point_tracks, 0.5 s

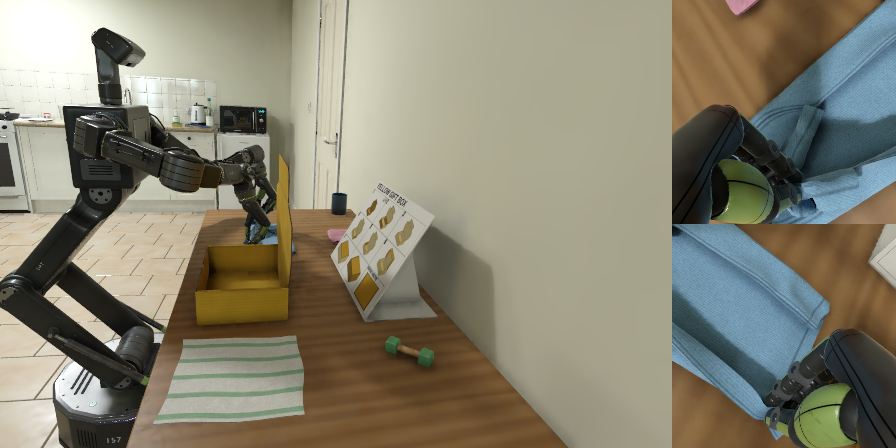R -284 52 1349, -40 89 20, 90 34 28, 0, tips 15 40 125, 22 53 126, 4 51 126, -12 47 122, -28 49 109. L -290 -42 1566, -41 89 20, -89 -35 -28, 0, tips 14 -40 125, 21 -52 126, 4 -51 125, -13 -47 121, -27 -49 110. Base. Camera 511, 5 -95 -29
0: (262.4, 206.1, 1.324)
1: (246.4, 237.8, 1.346)
2: (252.1, 239.8, 1.352)
3: (0.015, 0.040, 0.125)
4: (0.022, 0.053, 0.126)
5: (0.004, 0.051, 0.126)
6: (-0.012, 0.047, 0.122)
7: (-0.028, 0.049, 0.109)
10: (271.3, 183.6, 1.541)
11: (257.0, 211.1, 1.563)
12: (261.9, 212.9, 1.568)
13: (0.014, -0.040, 0.125)
14: (0.021, -0.052, 0.126)
15: (0.004, -0.051, 0.125)
16: (-0.013, -0.047, 0.121)
17: (-0.027, -0.049, 0.110)
base: (0.000, 0.000, 0.000)

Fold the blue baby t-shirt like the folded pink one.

0: (270.4, 212.7, 1.336)
1: (248.3, 240.7, 1.351)
2: (253.6, 243.6, 1.358)
3: (0.016, 0.055, 0.120)
4: (0.021, 0.045, 0.123)
5: (0.004, 0.046, 0.124)
7: (-0.027, 0.049, 0.109)
10: (285.8, 194.9, 1.566)
11: (266.7, 218.9, 1.582)
12: (271.1, 221.5, 1.588)
13: (0.016, -0.055, 0.120)
14: (0.020, -0.042, 0.123)
15: (0.004, -0.048, 0.124)
